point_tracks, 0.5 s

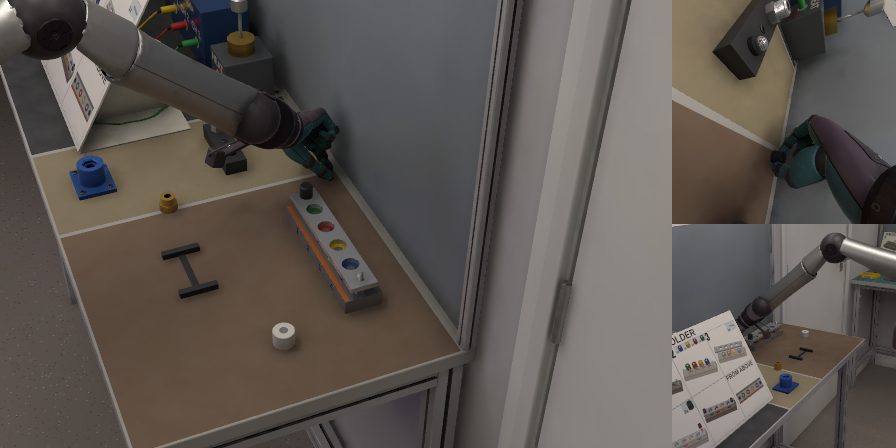R -16 -90 1682, 58 61 55, -5 -64 77, 5, tips 15 33 124, 16 63 125, 7 44 72, -10 40 64, -21 39 58. Base. Camera 1021, 1 -77 -64
0: (279.8, 116.9, 1.616)
1: (325.5, 171.4, 1.672)
2: (324.8, 162.2, 1.691)
3: (0.015, 0.033, 0.124)
4: (0.016, 0.063, 0.125)
5: (0.007, 0.044, 0.072)
6: (-0.010, 0.040, 0.064)
7: (-0.021, 0.039, 0.058)
base: (0.000, 0.000, 0.000)

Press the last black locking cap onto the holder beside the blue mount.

0: (279.3, 97.4, 1.593)
1: (325.5, 152.4, 1.651)
2: (324.9, 145.0, 1.667)
3: (0.016, 0.045, 0.120)
4: (0.018, 0.052, 0.122)
5: (0.007, 0.044, 0.067)
6: (-0.010, 0.040, 0.059)
7: (-0.021, 0.039, 0.055)
